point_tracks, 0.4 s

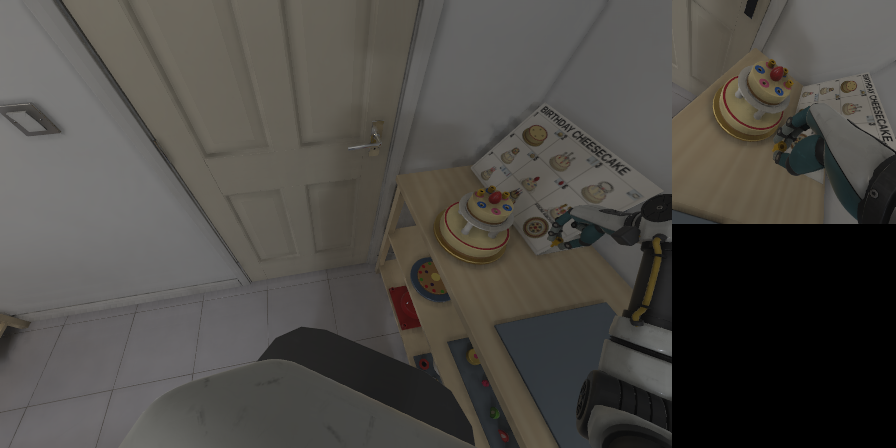R 535 39 592, -2 58 81, -15 -80 57, 7, tips 15 35 124, 24 57 126, 6 57 125, -10 43 56, -22 42 51. Base. Camera 695, 0 -59 -80
0: (604.3, 207.4, 0.495)
1: (563.0, 244.1, 0.585)
2: (555.2, 234.5, 0.600)
3: (0.015, 0.035, 0.124)
4: (0.024, 0.057, 0.126)
5: (0.006, 0.057, 0.125)
6: (-0.010, 0.043, 0.056)
7: (-0.022, 0.042, 0.051)
base: (0.000, 0.000, 0.000)

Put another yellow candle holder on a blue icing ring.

0: (563.9, 174.9, 0.516)
1: (529.6, 214.0, 0.608)
2: (522.8, 208.3, 0.618)
3: (0.016, 0.046, 0.121)
4: (0.023, 0.051, 0.124)
5: (0.006, 0.053, 0.123)
7: (-0.021, 0.042, 0.051)
